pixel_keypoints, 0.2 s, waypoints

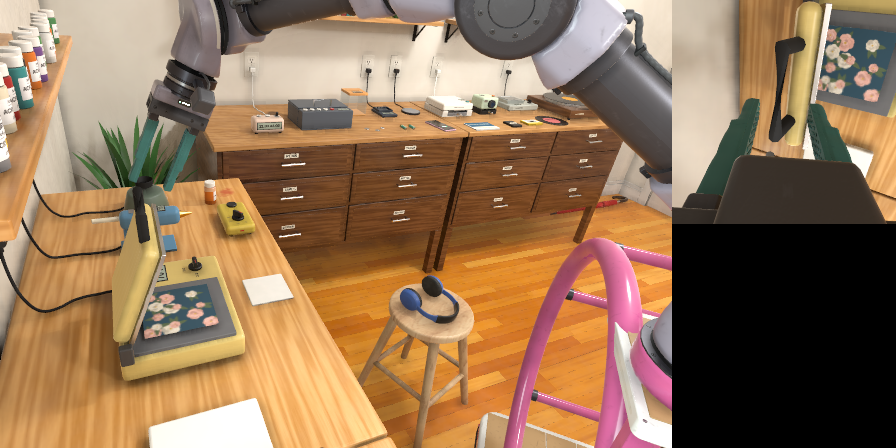R -276 -70 690, -45 85 28, 80 24 55, 39. Camera 618, 9 -87 -48

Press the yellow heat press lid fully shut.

R343331505294429504333446504
